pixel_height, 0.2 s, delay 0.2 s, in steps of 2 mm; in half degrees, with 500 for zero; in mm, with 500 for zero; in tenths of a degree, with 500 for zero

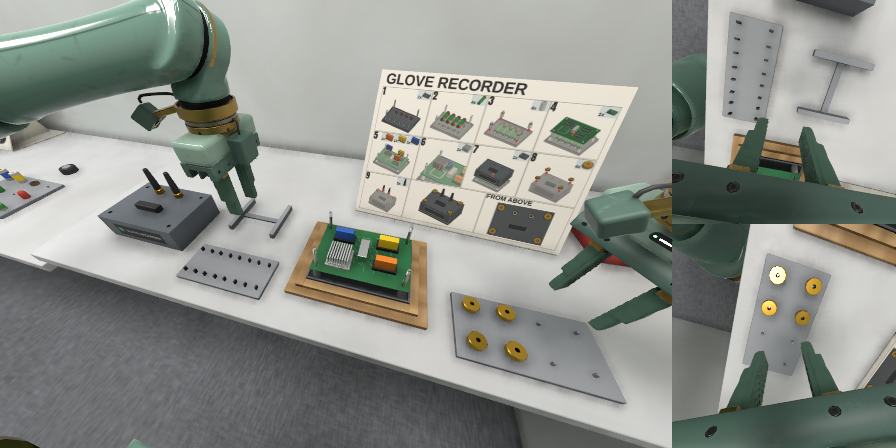R 283 241 122, 0 100 0, -25 0 97, 38. L -158 236 299, 1 100 0, 27 0 96, 36. Base. Camera 1184, 0 70 71, 100 0 0

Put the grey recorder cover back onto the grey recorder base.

R583298472500500500500 L203191475500500501497 B500500500
